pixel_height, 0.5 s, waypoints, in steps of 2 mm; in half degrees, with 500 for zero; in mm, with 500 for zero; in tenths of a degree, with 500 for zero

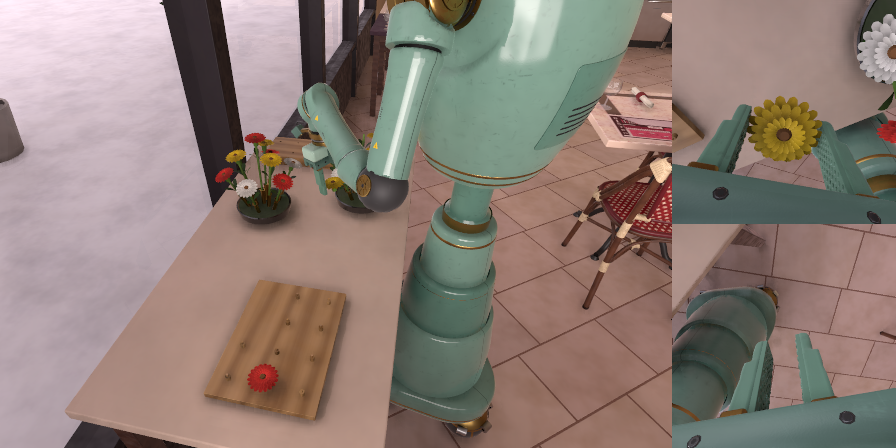R 409 547 1249, 0 100 0, 69 0 73, 22. L -7 567 851, 16 99 -4, 77 -10 63, 56. Base. Camera 1551, 0 63 77, 100 0 0

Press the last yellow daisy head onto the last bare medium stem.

R461110502 L337143510499500493490 B500500500
